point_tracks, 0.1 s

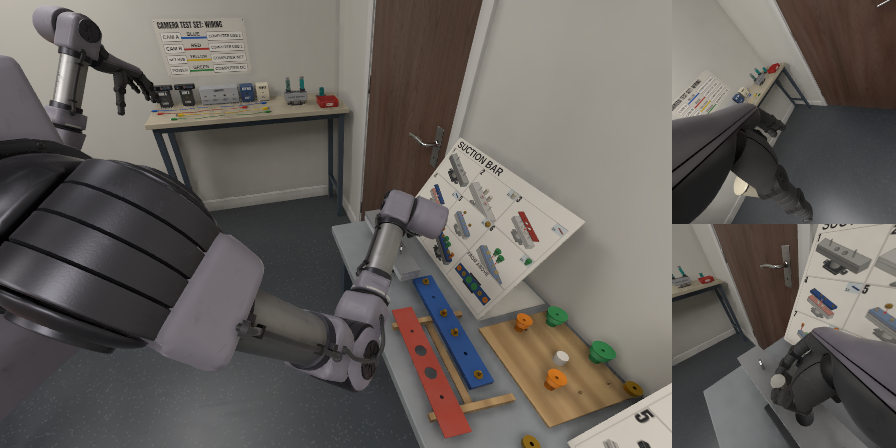R 147 10 855, -53 37 76, 67 -36 64, 7, tips 15 31 124, 22 62 125, 5 45 63, -12 43 56, -28 40 51. L -557 -338 873, -1 79 62, -35 58 -74, 96, tips 15 12 123, 26 -105 124, 5 -106 125, -16 -106 122, -40 -102 103. Base. Camera 623, 1 -79 -62
0: (420.1, 208.8, 0.763)
1: (385.2, 228.3, 0.846)
2: (390.7, 224.6, 0.863)
3: (0.015, 0.031, 0.124)
4: (0.022, 0.062, 0.125)
5: (0.005, 0.045, 0.063)
6: (-0.012, 0.043, 0.056)
7: (-0.028, 0.040, 0.051)
10: (120.1, 55.9, 0.799)
11: (120.3, 109.8, 0.831)
12: (154.1, 97.8, 0.916)
13: (0.015, 0.012, 0.123)
14: (0.026, -0.105, 0.124)
15: (0.005, -0.106, 0.125)
16: (-0.016, -0.106, 0.122)
17: (-0.040, -0.102, 0.103)
base: (0.000, 0.000, 0.000)

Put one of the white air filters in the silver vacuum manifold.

0: (419.7, 210.5, 0.766)
1: (385.7, 229.2, 0.851)
2: (389.8, 226.5, 0.864)
3: (0.018, 0.044, 0.121)
4: (0.021, 0.049, 0.121)
7: (-0.027, 0.040, 0.051)
